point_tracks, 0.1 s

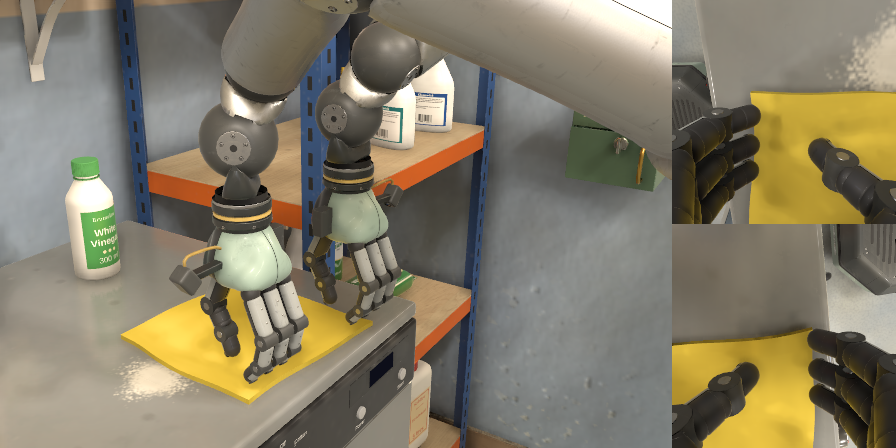R 14 93 897, 0 94 35, 78 22 -59, 35, tips 0 -27 145, 23 25 146, 0 25 146, -23 25 146. L -94 137 777, 0 94 35, -78 -21 59, 34, tips 0 27 145, 23 -25 146, 0 -25 146, -23 -25 146. Camera 1293, 0 -94 -35
0: (347.0, 206.4, 0.854)
1: (329.1, 291.2, 0.913)
2: (363.7, 303.7, 0.880)
3: (0.000, -0.027, 0.145)
4: (0.023, 0.025, 0.146)
5: (0.000, 0.025, 0.146)
6: (-0.023, 0.025, 0.146)
10: (243.0, 246.7, 0.735)
11: (230.6, 341.9, 0.793)
12: (266.4, 357.9, 0.761)
13: (0.000, 0.027, 0.145)
14: (0.023, -0.025, 0.146)
15: (0.000, -0.025, 0.146)
16: (-0.023, -0.025, 0.146)

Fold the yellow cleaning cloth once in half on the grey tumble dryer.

0: (342.5, 222.0, 0.859)
1: (324.5, 305.2, 0.918)
2: (359.0, 318.4, 0.885)
3: (0.000, -0.028, 0.145)
4: (0.023, 0.026, 0.146)
5: (0.000, 0.026, 0.146)
6: (-0.023, 0.026, 0.146)
10: (241.4, 261.4, 0.746)
11: (228.8, 354.0, 0.804)
12: (264.3, 370.6, 0.772)
14: (0.023, -0.026, 0.147)
15: (0.000, -0.026, 0.147)
16: (-0.023, -0.026, 0.147)
